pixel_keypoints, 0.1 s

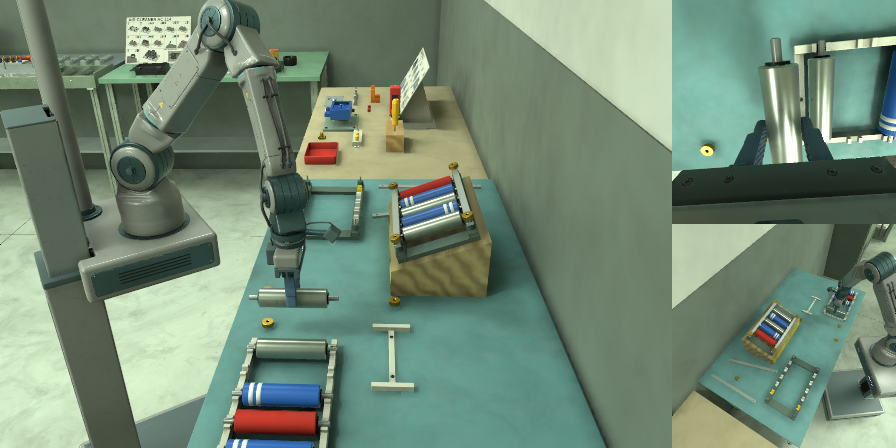R -86 143 1201, 3 89 45, -7 45 -89, 39. Base. Camera 1637, -3 -89 -46

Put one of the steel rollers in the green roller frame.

R458507539463572534460591542
